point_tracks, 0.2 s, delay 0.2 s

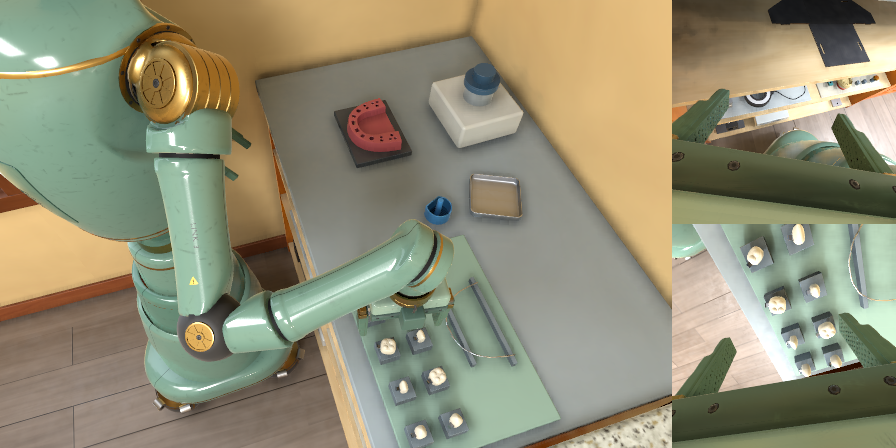R 102 156 805, 0 56 83, 99 -12 7, 110. L -248 -166 1296, 74 52 43, -16 75 -64, 110. Base. Camera 1787, -1 -56 -83
0: (407.9, 287.0, 0.705)
1: (358.9, 326.7, 0.800)
2: (439.1, 316.0, 0.810)
10: (198.3, 130.2, 1.244)
11: (230.8, 175.9, 1.255)
12: (245.3, 141.7, 1.337)
base: (0.000, 0.000, 0.000)

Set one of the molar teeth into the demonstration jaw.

0: (398.9, 300.5, 0.743)
1: (367.3, 332.3, 0.842)
2: (416.2, 331.0, 0.843)
10: (198.3, 130.2, 1.245)
11: (230.8, 175.9, 1.255)
12: (245.3, 141.7, 1.337)
